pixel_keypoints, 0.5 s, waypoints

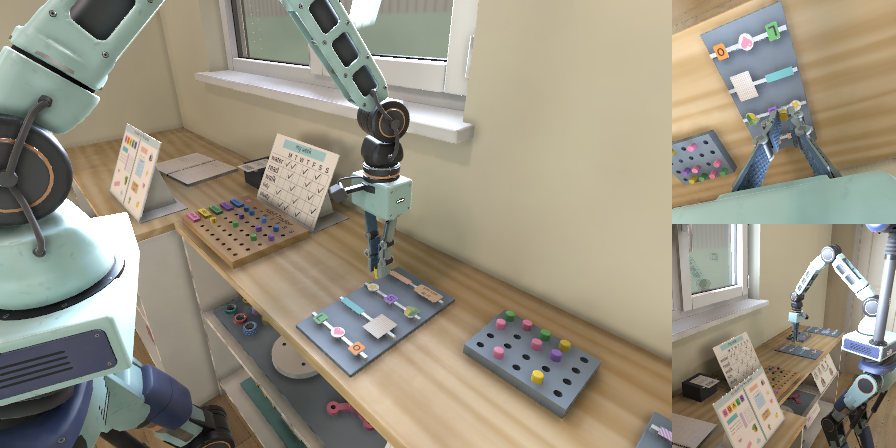R 83 77 748, 3 88 48, -61 -36 71, 14. Base. Camera 1281, -2 -88 -48

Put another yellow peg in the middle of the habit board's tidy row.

R461442634470519633460515617 B500500500
